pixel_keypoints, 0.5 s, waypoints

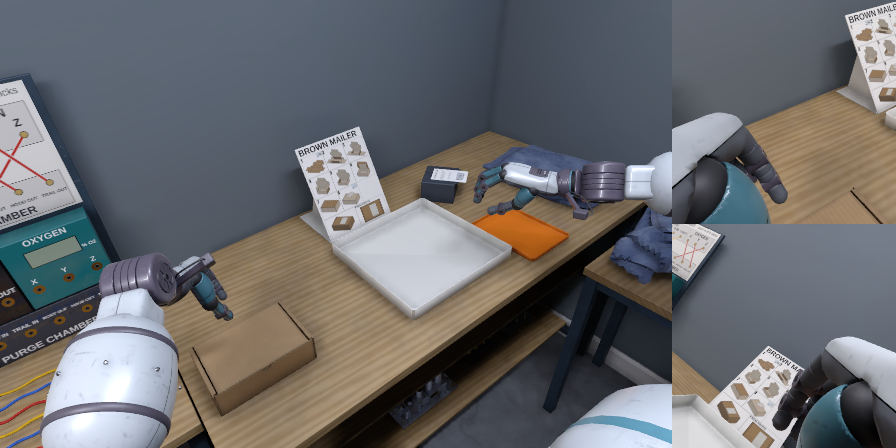R 382 -54 1085, -48 47 74, -71 -70 -1, 25, tips 21 35 153, 30 81 155, 6 81 155. L -233 163 884, 42 65 64, 39 50 -77, 22, tips 21 -28 153, 22 -88 154, 9 -54 93. Base. Camera 808, -9 -81 -57

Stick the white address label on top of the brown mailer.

R687427498656478499642455499t500500500i500500500m500500500 L348567499388628496384606502t500500500i500500500m500500500 B503483497
